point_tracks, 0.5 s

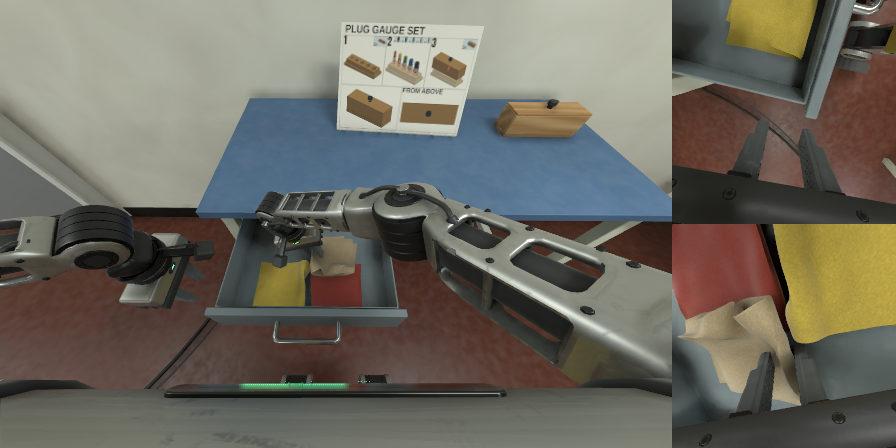R -59 84 632, 34 55 76, -94 19 28, 22. L -281 124 444, 0 52 85, -1 85 -52, 32. Base. Head 0 54. Camera 1321, 0 -58 -81
0: (293.6, 230.5, 0.540)
1: (321.0, 251.6, 0.626)
2: (307.4, 253.9, 0.638)
10: (150.0, 263.7, 0.341)
11: (188.3, 299.4, 0.430)
12: (197.3, 273.0, 0.457)
base: (0.000, 0.000, 0.000)
head: (-0.002, 0.949)

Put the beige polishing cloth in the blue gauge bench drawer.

0: (290.6, 223.2, 0.516)
1: (316.1, 247.2, 0.606)
2: (300.2, 249.0, 0.615)
10: (150.0, 263.5, 0.341)
11: (188.3, 299.3, 0.430)
12: (197.3, 272.9, 0.457)
head: (-0.005, 0.948)
